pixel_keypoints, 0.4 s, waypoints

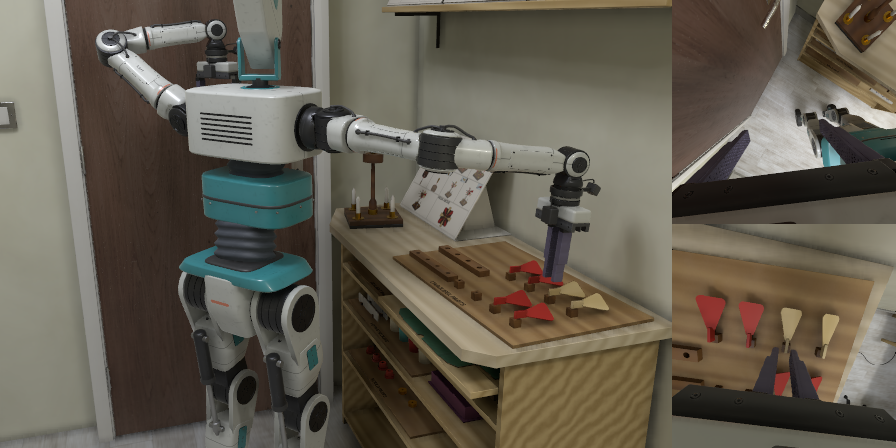R 492 114 1564, -7 96 27, 34 28 -90, 20. L -356 -329 2124, 1 96 29, 83 15 -53, 128. Base. Camera 1492, -1 -96 -29

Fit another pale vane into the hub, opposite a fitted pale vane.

R722500499710571499721580499 L382280500 B500500500
